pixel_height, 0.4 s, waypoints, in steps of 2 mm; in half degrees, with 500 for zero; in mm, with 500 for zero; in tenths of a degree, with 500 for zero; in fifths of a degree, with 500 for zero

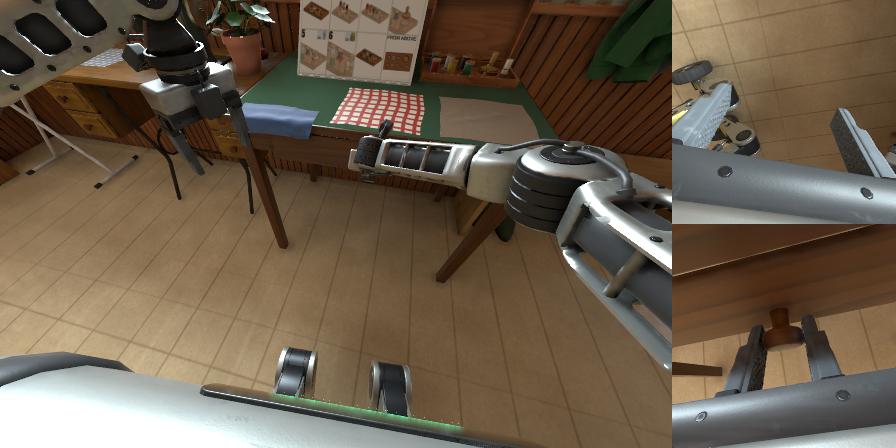R 106 421 538, 16 70 69, 97 0 -23, 32. L -204 236 347, 0 100 0, 59 0 81, 90. Base. Head 8 52. Camera 1102, 0 79 62, 100 0 0

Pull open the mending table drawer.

R370170341500500500494 L221151433 B500500500 E499500
